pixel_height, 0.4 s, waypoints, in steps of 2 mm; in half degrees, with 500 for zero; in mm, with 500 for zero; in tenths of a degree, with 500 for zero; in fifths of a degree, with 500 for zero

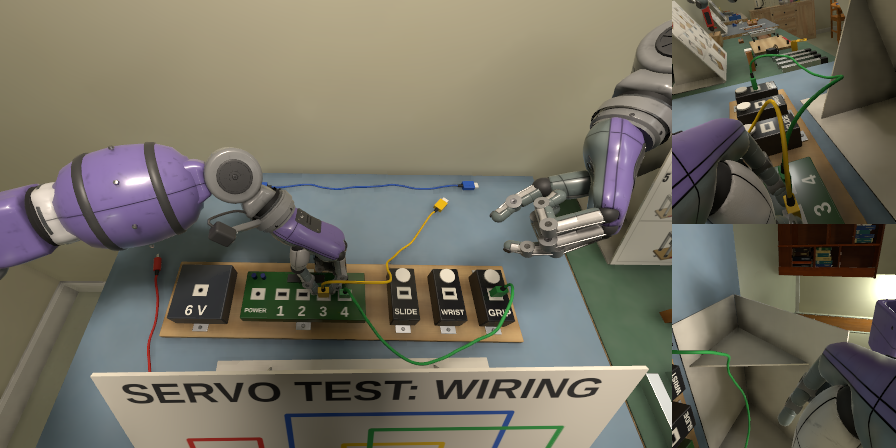R 201 305 177, -82 58 -7, 9 0 -100, 13, tips 15 27 124, 15 67 125, 6 44 74, -10 40 66. L -21 469 165, 4 91 -41, -100 3 -1, 3, tips 16 -35 123, 16 -61 125, 7 -45 63, -10 -44 56. Base. Head 0 59. Camera 1339, 0 86 52, 100 0 0

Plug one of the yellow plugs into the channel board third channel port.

R509228517500500500499t500500500i500500500m500500500r500500500 L322288435500500502497t503473487i505527487m500500500r500500500 B500500500
